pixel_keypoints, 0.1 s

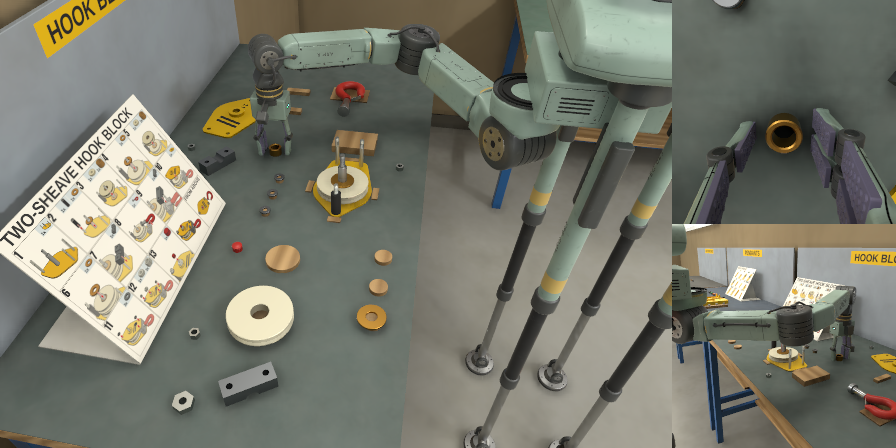R -155 -198 1295, 0 73 68, -98 -12 13, 52. Base. Camera 1603, 0 -73 -68

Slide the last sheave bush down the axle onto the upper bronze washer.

R434320500445384502432382498 B500500500
